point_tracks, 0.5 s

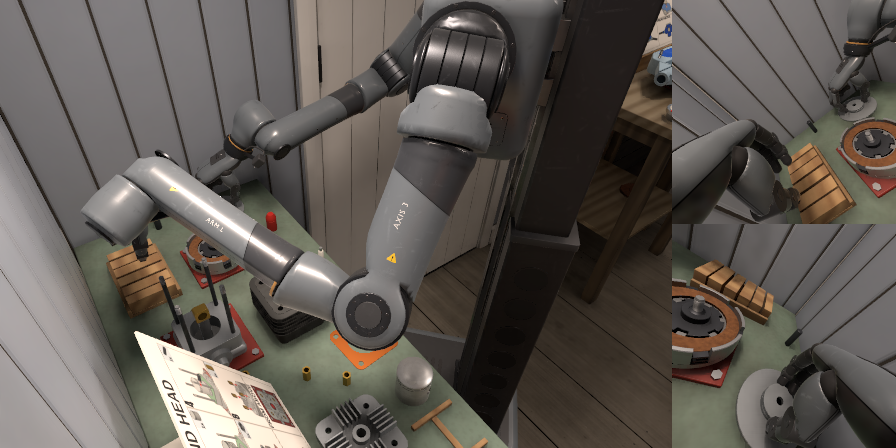R -270 -47 1141, 0 75 66, -98 14 -16, 40, tips 16 18 124, 26 75 125, 6 73 125, -13 42 57. L -344 36 849, -8 65 76, 56 66 -50, 30, tips 17 -24 123, 26 -70 125, 6 -70 124, -13 -40 67. Base. Camera 743, -2 -75 -66
0: (209.9, 159.6, 1.062)
1: (231.6, 201.1, 1.146)
2: (205.5, 204.5, 1.136)
3: (0.016, 0.018, 0.124)
4: (0.026, 0.075, 0.125)
5: (0.006, 0.073, 0.125)
6: (-0.013, 0.042, 0.057)
10: (118.0, 195.9, 0.758)
11: (140.9, 253.8, 0.837)
12: (130.6, 234.2, 0.862)
13: (0.017, -0.024, 0.123)
14: (0.026, -0.070, 0.125)
15: (0.006, -0.070, 0.124)
16: (-0.013, -0.040, 0.067)
base: (0.000, 0.000, 0.000)

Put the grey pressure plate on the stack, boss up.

0: (209.1, 156.8, 1.057)
1: (227.7, 199.1, 1.140)
2: (208.1, 201.6, 1.133)
3: (0.018, 0.037, 0.120)
4: (0.025, 0.066, 0.123)
5: (0.006, 0.063, 0.122)
6: (-0.013, 0.042, 0.056)
10: (118.0, 196.1, 0.758)
11: (141.0, 253.9, 0.837)
12: (130.7, 234.3, 0.862)
14: (0.025, -0.070, 0.125)
16: (-0.014, -0.040, 0.067)
